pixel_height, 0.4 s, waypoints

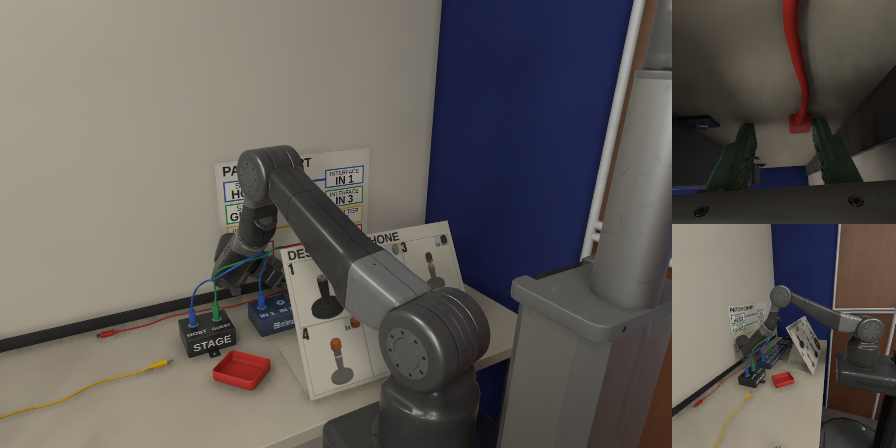R -119 614 1156, 64 67 38, -51 0 86, 44. Base. Camera 631, 0 34 94, 100 -1 0

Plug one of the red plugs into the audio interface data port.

R292286017500500500490 B500500500
